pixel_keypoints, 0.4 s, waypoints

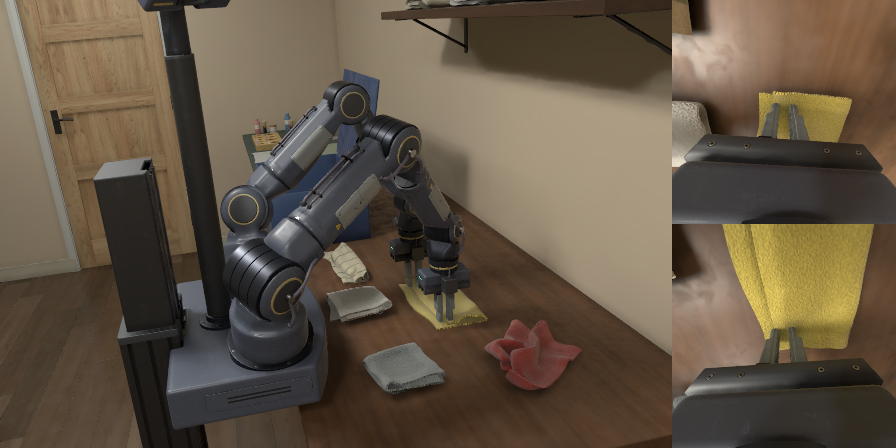R 256 216 1409, 8 94 34, 97 -14 17, 13. L 209 153 1598, 9 94 34, 97 -15 17, 14. Base. Camera 711, -8 -94 -33

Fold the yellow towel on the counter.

R605567500601637501611635500 L574522501580584500571586501 B500500500
